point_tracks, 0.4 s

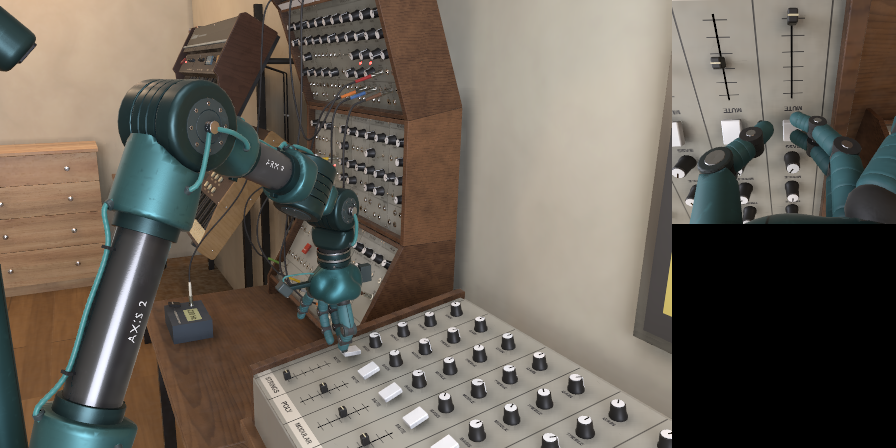R 5 207 1096, 5 95 31, -40 -26 88, 16, tips 0 -21 145, 35 102 129, 12 14 147, -12 14 147, -35 102 129. Camera 708, 0 -97 -26
0: (334.1, 275.7, 1.059)
1: (341.5, 340.4, 1.080)
2: (333.5, 331.9, 1.112)
3: (0.000, -0.021, 0.145)
4: (0.035, 0.102, 0.129)
5: (0.012, 0.014, 0.147)
6: (-0.012, 0.014, 0.147)
7: (-0.035, 0.102, 0.129)

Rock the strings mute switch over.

0: (335.3, 283.0, 1.064)
1: (341.0, 345.4, 1.091)
2: (336.3, 340.4, 1.110)
3: (0.000, -0.009, 0.141)
4: (0.035, 0.101, 0.131)
5: (0.012, 0.006, 0.144)
6: (-0.012, 0.006, 0.144)
7: (-0.035, 0.100, 0.132)
